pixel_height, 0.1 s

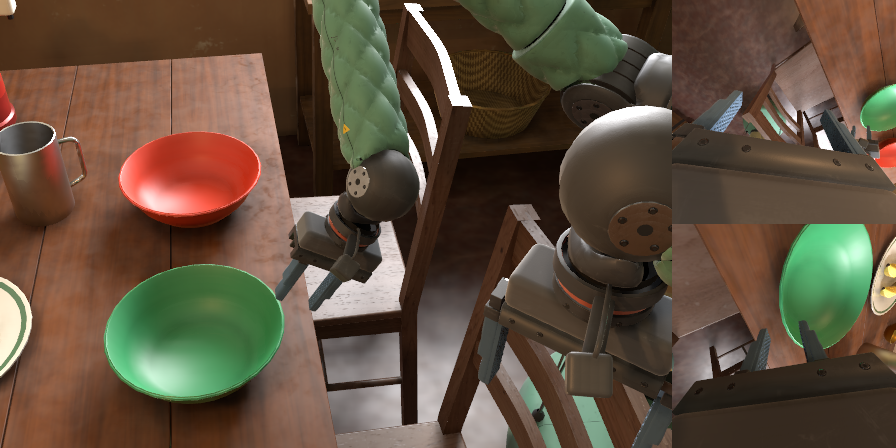R -41 722 692, -50 86 -6, -86 -50 -10, 41. L 177 463 334, 0 100 0, -81 0 58, 110. Camera 833, 1 65 76, 100 -1 0

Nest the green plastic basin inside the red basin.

R295298104500500499498 L562402370500500500500
